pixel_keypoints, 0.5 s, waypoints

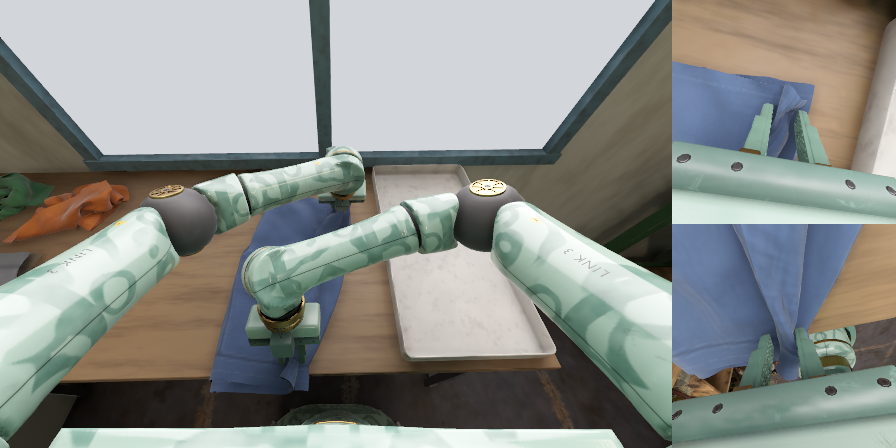R -81 241 457, 1 82 57, 100 -2 2, 26. L 12 -57 689, -2 23 97, 100 -2 2, 26. Base. Head 0 52. Camera 1321, 0 -62 -79

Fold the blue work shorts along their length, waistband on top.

R468629509461690506486689506 L519452496522471499506471499 B500499500 E502500
